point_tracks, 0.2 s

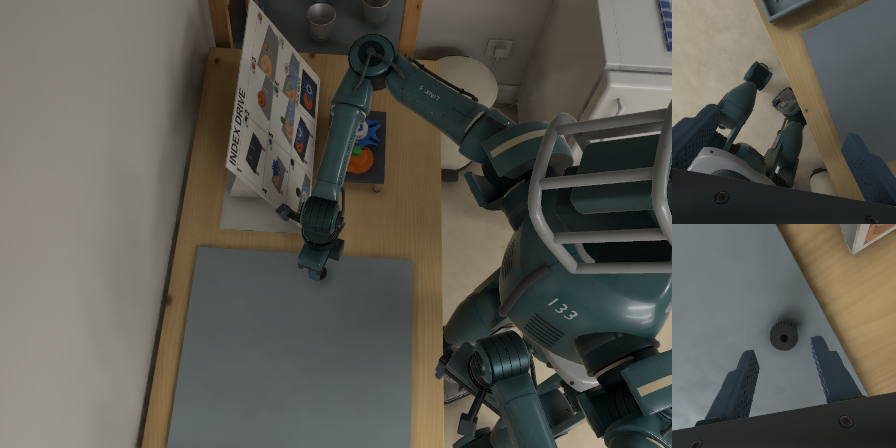R -33 81 1525, -2 46 89, 37 -82 43, 48. L 216 273 1184, -2 45 89, -76 -58 28, 110. Base. Camera 1460, 3 -46 -89
0: (318.7, 236.4, 1.418)
1: (312.2, 276.8, 1.510)
2: (324.8, 248.6, 1.540)
10: (487.1, 374.3, 1.077)
11: (438.6, 369.0, 1.202)
12: (505.5, 422.0, 1.166)
base: (0.000, 0.000, 0.000)

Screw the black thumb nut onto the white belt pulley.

0: (319.0, 237.5, 1.423)
1: (311.9, 278.3, 1.514)
2: (325.1, 249.0, 1.545)
10: (487.1, 374.4, 1.077)
11: (438.6, 369.0, 1.202)
12: (505.5, 422.1, 1.166)
